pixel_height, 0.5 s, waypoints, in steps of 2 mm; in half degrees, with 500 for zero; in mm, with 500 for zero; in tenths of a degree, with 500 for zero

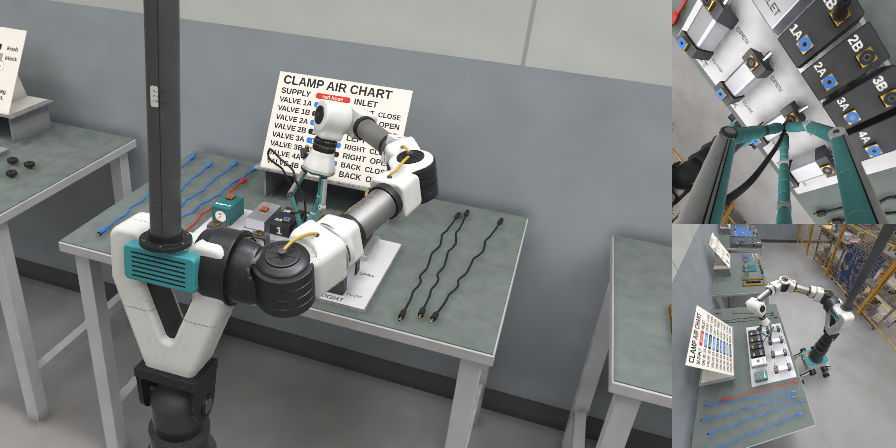R -42 843 1514, -20 96 -17, 98 21 4, 5, tips 0 -8 200, 8 5 199, -8 5 200. Base. Camera 1803, 2 48 87, 100 -5 0

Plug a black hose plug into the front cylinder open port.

R303225477500500500497t500501500i499499500m502499499 B500500500
